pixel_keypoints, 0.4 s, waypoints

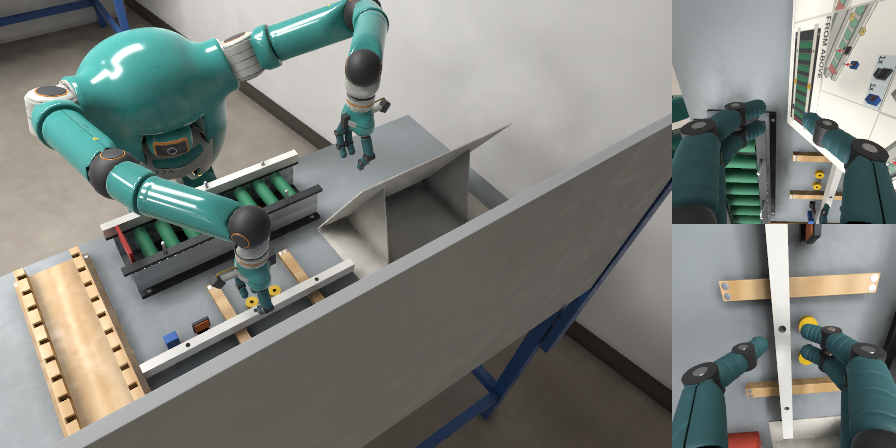R -163 152 1059, -8 63 77, -56 -67 49, 32, tips 0 -25 145, 12 24 146, -12 24 147. L 42 -154 1208, -5 66 75, 54 65 -53, 35, tips 0 27 145, 12 -25 147, -12 -26 147. Base. Camera 984, 5 -66 -75

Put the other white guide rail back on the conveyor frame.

R417562504426628502413596505t500499500i500499500m500500500 L522336500523409502512390499t500500500i500500500m500500500 B500500500
